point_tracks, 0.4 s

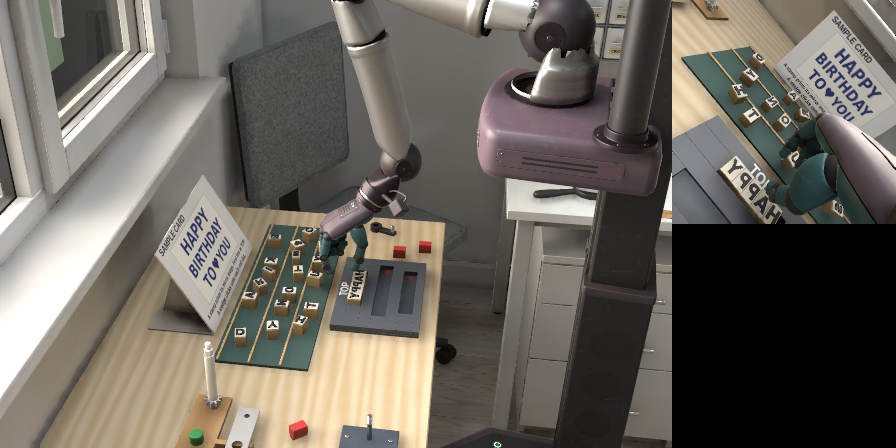R 11 81 1666, 0 86 52, -98 10 -15, 18, tips 15 23 124, 15 71 126, 6 43 73, -10 40 65, -22 39 58. Base. Camera 986, 0 -86 -51
0: (340.9, 211.3, 1.604)
1: (350.7, 264.5, 1.669)
2: (331.1, 266.5, 1.663)
3: (0.015, 0.023, 0.124)
4: (0.015, 0.071, 0.126)
5: (0.006, 0.043, 0.073)
6: (-0.010, 0.040, 0.065)
7: (-0.022, 0.039, 0.058)
base: (0.000, 0.000, 0.000)

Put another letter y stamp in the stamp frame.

0: (325.5, 218.6, 1.581)
1: (334.8, 270.6, 1.650)
2: (317.3, 276.4, 1.634)
4: (0.015, 0.070, 0.126)
5: (0.006, 0.043, 0.074)
6: (-0.010, 0.041, 0.066)
7: (-0.021, 0.039, 0.060)
